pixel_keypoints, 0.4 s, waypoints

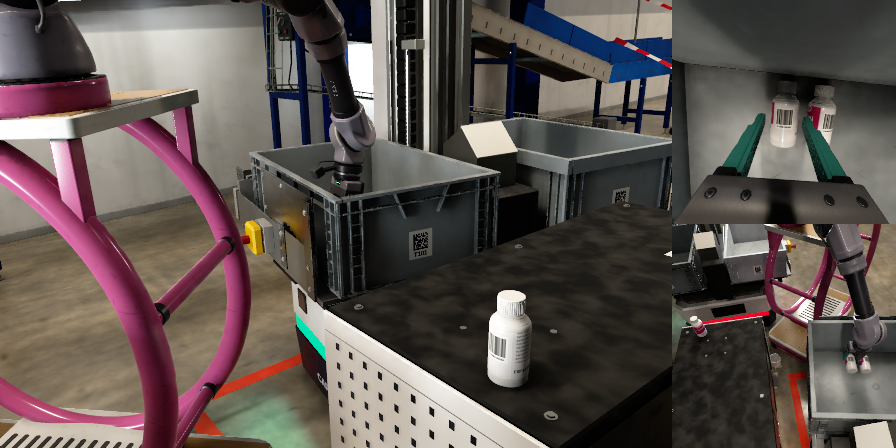R 7 28 1333, -13 96 23, -42 -27 87, 54. Camera 1073, -5 -95 -31

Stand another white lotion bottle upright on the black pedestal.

R510468508510548508497533508
